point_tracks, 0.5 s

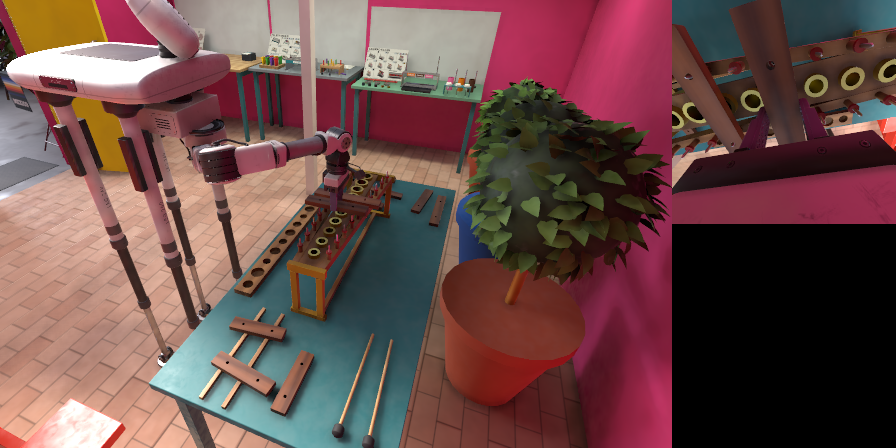R 2 -68 1202, -2 82 57, -35 53 -77, 41. Base. Camera 933, 1 -82 -58
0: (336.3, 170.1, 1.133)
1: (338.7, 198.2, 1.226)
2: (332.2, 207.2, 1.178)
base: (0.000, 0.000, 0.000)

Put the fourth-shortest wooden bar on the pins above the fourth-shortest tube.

0: (335.2, 173.7, 1.142)
1: (337.5, 202.3, 1.229)
2: (332.3, 209.4, 1.192)
